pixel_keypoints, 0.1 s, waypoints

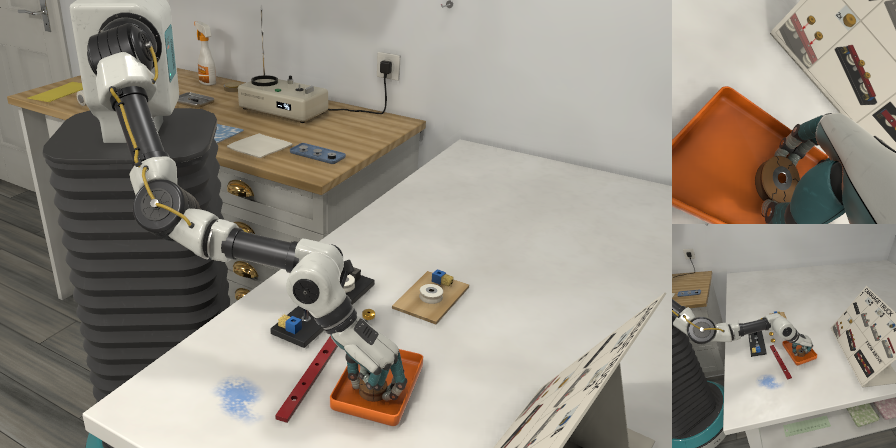R 65 276 1196, 0 88 47, 93 18 -33, 41, tips 14 17 124, 23 72 125, 6 72 125, -10 43 56, -22 41 51. Base. Camera 825, 1 -88 -47

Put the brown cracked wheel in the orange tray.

R539656500524736498550746502t501500500i500500501m500499500r500500500l501499501 B500500500
